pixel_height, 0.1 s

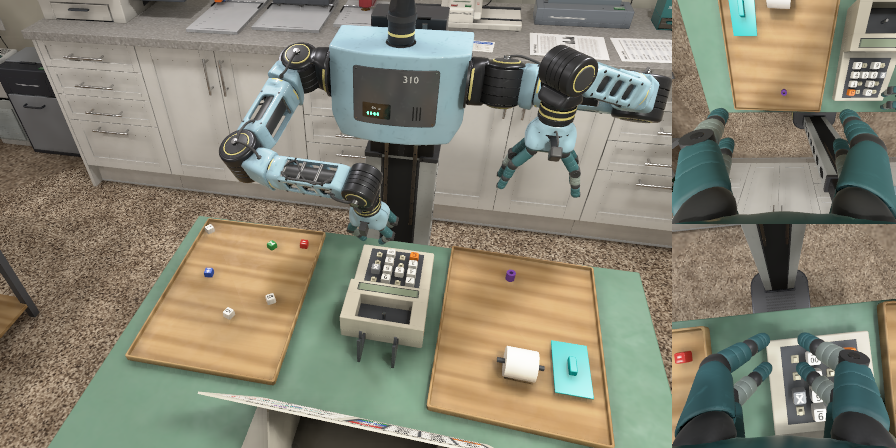R 57 818 909, 14 91 40, 95 0 -32, 28, tips 19 -22 131, 19 22 131, -19 22 131, -19 -22 131. L 359 609 806, 0 100 0, -97 0 24, 112, tips 19 66 131, 19 -66 131, -19 -66 131, -19 66 131. Base. Camera 909, -2 66 75, 100 4 0

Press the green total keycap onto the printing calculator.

R346227089501510500501t500500501i500500500m500500500r500500500 L537180300500500500500 B500500500
